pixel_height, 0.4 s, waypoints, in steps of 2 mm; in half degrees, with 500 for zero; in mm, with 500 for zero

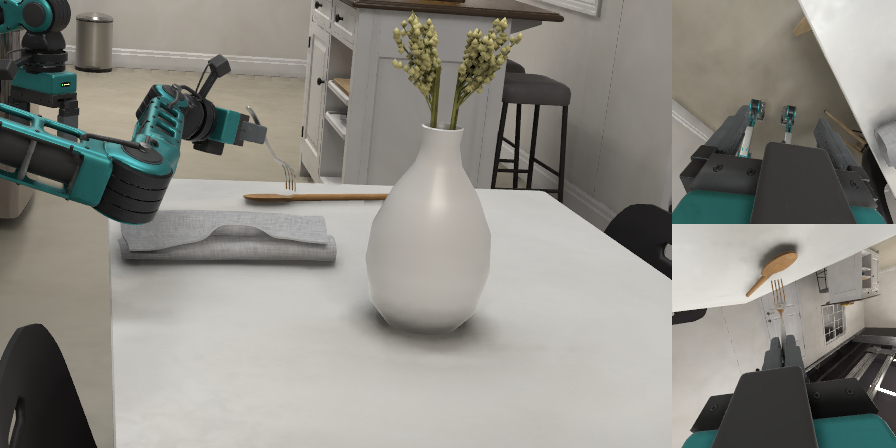R -100 363 1760, 60 26 75, -78 0 62, 9. L -423 403 1707, 0 100 0, 82 0 -57, 94. Camera 1232, 2 27 96, 100 -8 0

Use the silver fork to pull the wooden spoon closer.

R249140429500500500491 L042147415
